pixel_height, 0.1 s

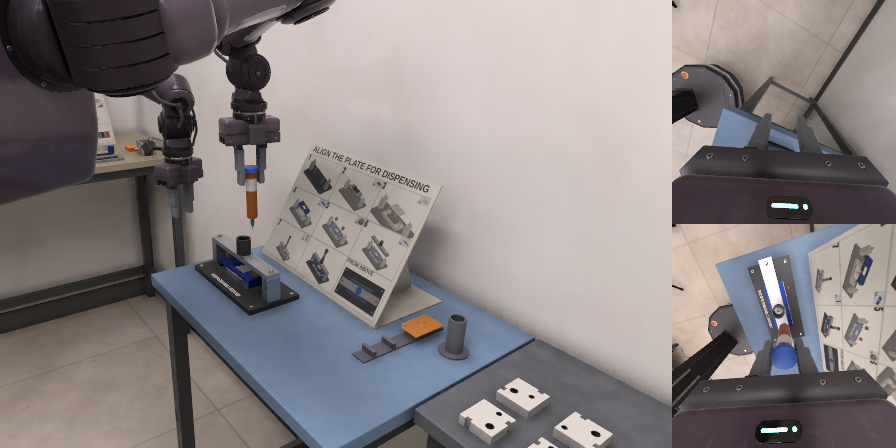R -160 319 1058, 0 100 -1, 88 0 48, 30. L -355 460 1237, 0 100 -1, 50 0 87, 35. Base. Camera 565, 1 36 93, 100 -4 0

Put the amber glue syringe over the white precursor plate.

R240180235501500500470 L181209106 B500500500
